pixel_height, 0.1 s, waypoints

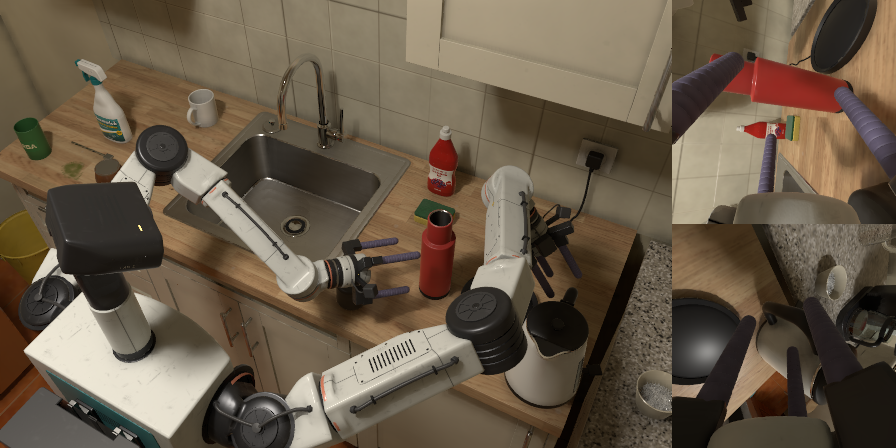R 408 1153 863, 50 81 -32, 84 -54 -6, 65. L 86 1168 938, 93 19 30, 0 85 -53, 116. Camera 1328, -4 74 67, 100 6 0

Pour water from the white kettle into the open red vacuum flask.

R558283161500500500500 L413267130501500498500
